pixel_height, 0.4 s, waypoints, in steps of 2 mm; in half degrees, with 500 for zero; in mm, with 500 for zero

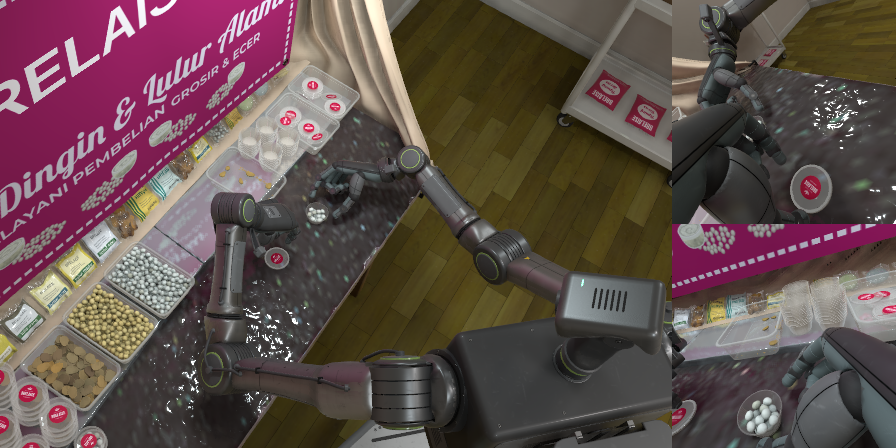R 218 1542 1029, -51 64 -58, -74 1 67, 42, tips 18 15 148, 18 97 149, 7 52 88, -12 48 78, -25 47 71. L 94 1524 879, 0 100 0, -84 0 -54, 36, tips 18 -19 148, 18 -93 149, 8 -52 88, -12 -48 78, -25 -47 71. Camera 2327, 13 84 53, 99 -16 0

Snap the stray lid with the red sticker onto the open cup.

R318210385500500500501t500500500i500500500m500500500r500500500l501500500 L278254386501500500497t500499501i500502500m499500500r499500500l500500500
